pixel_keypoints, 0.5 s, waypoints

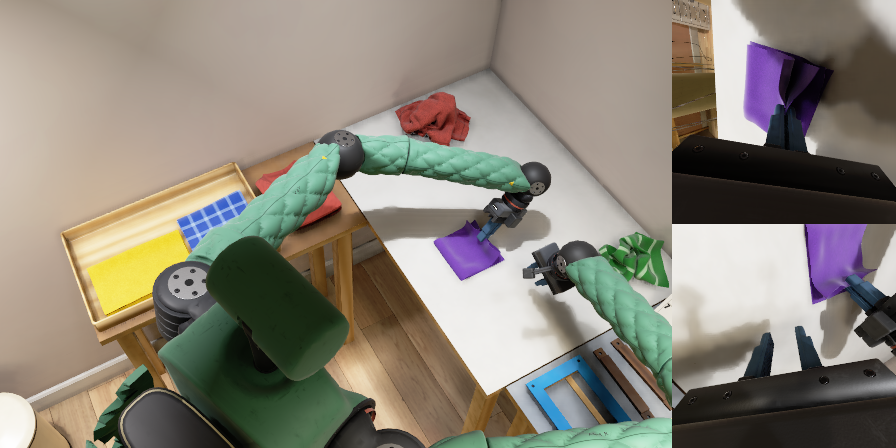R 494 124 1752, -16 22 96, -44 -89 12, 30. L 392 33 1894, -49 70 52, 74 2 68, 2. Base. Camera 1620, -4 -57 -82

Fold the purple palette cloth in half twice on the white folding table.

R721562500 L675470503648518501645518504 B500500500
